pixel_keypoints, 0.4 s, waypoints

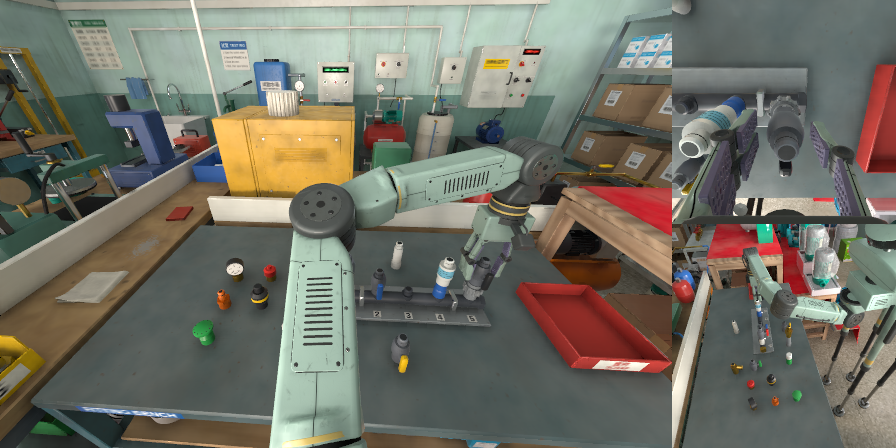R 327 99 547, 0 84 54, 100 3 -5, 54. Base. Camera 515, 0 -84 -54

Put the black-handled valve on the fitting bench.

R661505514 B500500500
